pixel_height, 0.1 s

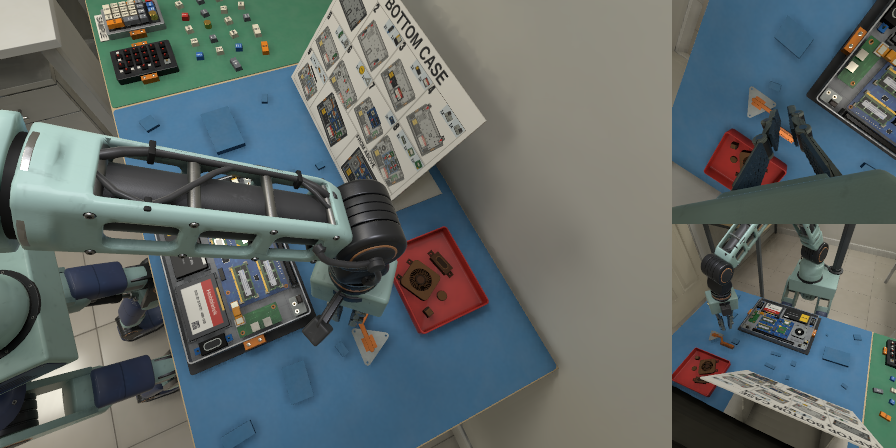R 64 563 68, 5 98 -17, -95 10 29, 16. Camera 632, 8 92 37, 100 -8 0

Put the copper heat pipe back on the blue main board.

R364312050494522497500
